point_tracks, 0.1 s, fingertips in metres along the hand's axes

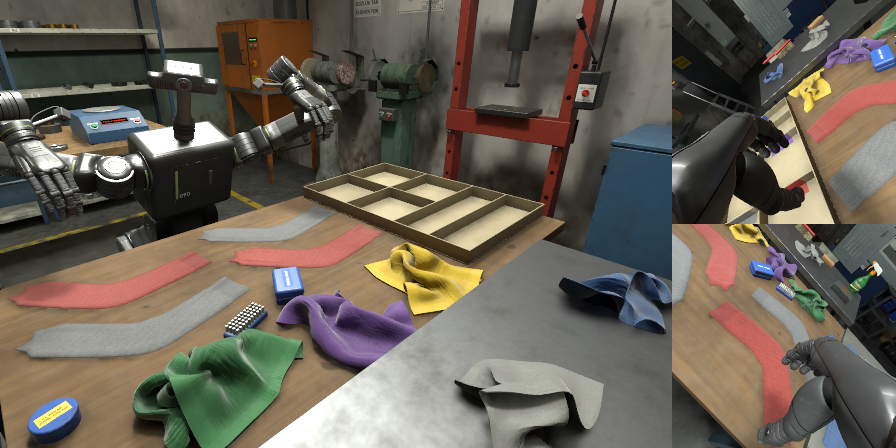R -586 -43 844, 2 91 42, 84 21 -50, 83, tips 15 -4 124, 21 94 126, 4 95 125, -12 96 122, -28 96 106. L -67 -250 1132, 18 94 29, -65 -11 75, 54, tips 15 -12 125, 21 -81 126, 4 -82 125, -12 -82 122, -28 -84 109. Base. Camera 1272, -2 -91 -42
0: (44.7, 147.8, 0.794)
1: (51.6, 198.4, 0.870)
2: (75.2, 207.5, 0.819)
3 thumb: (0.015, -0.004, 0.124)
4 index: (0.021, 0.094, 0.126)
5 middle: (0.004, 0.095, 0.125)
6 ring: (-0.012, 0.096, 0.122)
7 little: (-0.028, 0.096, 0.106)
10: (303.3, 93.4, 1.097)
11: (304.3, 137.1, 1.160)
12: (319.9, 135.6, 1.104)
13 thumb: (0.015, -0.012, 0.125)
14 index: (0.021, -0.081, 0.126)
15 middle: (0.004, -0.082, 0.125)
16 ring: (-0.012, -0.082, 0.122)
17 little: (-0.028, -0.084, 0.109)
base: (0.000, 0.000, 0.000)

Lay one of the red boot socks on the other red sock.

0: (41.2, 152.8, 0.789)
1: (47.6, 204.0, 0.861)
2: (72.2, 212.0, 0.817)
3 thumb: (0.015, 0.002, 0.124)
4 index: (0.021, 0.093, 0.125)
5 middle: (0.004, 0.092, 0.125)
6 ring: (-0.012, 0.091, 0.122)
7 little: (-0.028, 0.093, 0.108)
10: (294.3, 99.7, 1.072)
11: (295.9, 143.9, 1.136)
12: (308.2, 143.8, 1.076)
13 thumb: (0.015, -0.013, 0.125)
17 little: (-0.028, -0.083, 0.109)
